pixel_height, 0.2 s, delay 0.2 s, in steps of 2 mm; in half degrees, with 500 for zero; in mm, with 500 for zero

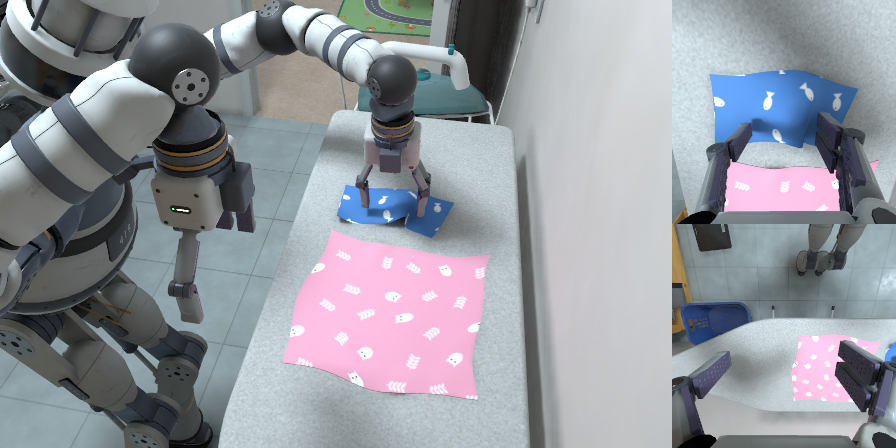R -125 456 423, 0 100 0, 19 0 98, 120. L 95 643 755, 7 100 5, 99 -6 -16, 80. Camera 1558, 0 68 73, 100 0 0

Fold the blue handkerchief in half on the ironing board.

R216269551 L391207449500500500500
